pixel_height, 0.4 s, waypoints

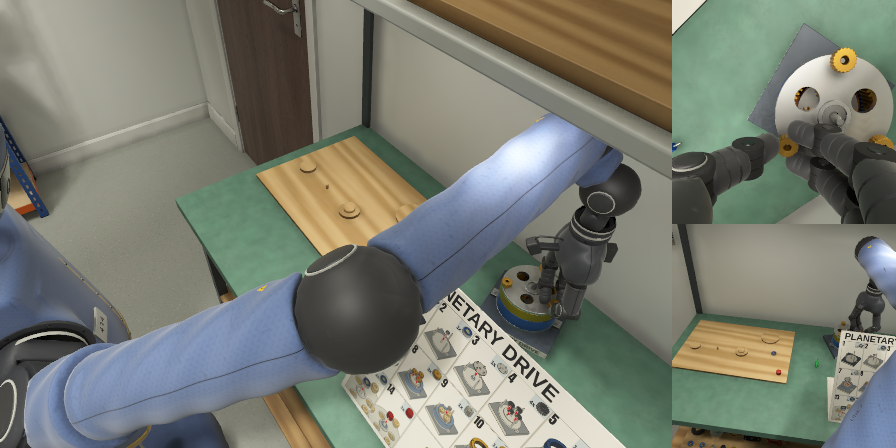R 374 734 529, 0 100 0, 16 0 99, 5, tips 0 -15 176, 15 12 177, -15 12 178. Base. Camera 844, -1 71 71, 100 2 0

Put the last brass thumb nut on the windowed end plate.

R553300110501589499495t500512495i500491497m500491496 B500500500
